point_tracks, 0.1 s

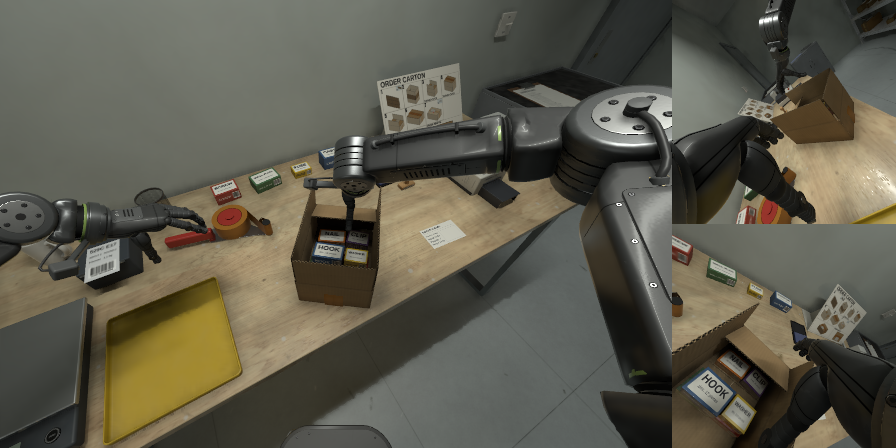R 36 -32 604, 3 73 68, 13 -68 72, 81, tips 12 -31 89, 18 110 90, 3 111 91, -11 111 88, -26 105 69. L -300 37 508, 21 52 82, -79 59 -17, 81, tips 13 10 103, 18 -89 104, 3 -90 105, -10 -90 102, -23 -88 86. Base. Head 0 49. Camera 1538, 0 -66 -75
0: (350.9, 162.6, 0.522)
1: (348.6, 224.1, 0.568)
2: (352.3, 195.6, 0.640)
3: (0.012, -0.031, 0.089)
4: (0.018, 0.110, 0.090)
5: (0.003, 0.111, 0.091)
6: (-0.011, 0.111, 0.088)
7: (-0.026, 0.105, 0.069)
10: (124.4, 206.5, 0.409)
11: (155.0, 258.5, 0.500)
12: (201.6, 227.0, 0.517)
13: (0.013, 0.010, 0.103)
14: (0.018, -0.089, 0.104)
15: (0.003, -0.090, 0.105)
16: (-0.010, -0.090, 0.102)
17: (-0.023, -0.088, 0.086)
base: (0.000, 0.000, 0.000)
head: (0.000, 0.849)

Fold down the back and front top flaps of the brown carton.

0: (349.2, 168.4, 0.487)
1: (347.4, 231.4, 0.543)
2: (351.3, 198.2, 0.609)
3: (0.013, -0.031, 0.089)
4: (0.018, 0.110, 0.091)
5: (0.003, 0.110, 0.091)
7: (-0.026, 0.106, 0.069)
10: (124.6, 206.4, 0.409)
11: (155.0, 258.4, 0.500)
12: (201.7, 226.9, 0.517)
14: (0.018, -0.089, 0.105)
15: (0.004, -0.090, 0.105)
16: (-0.010, -0.090, 0.103)
17: (-0.024, -0.088, 0.086)
head: (-0.002, 0.849)
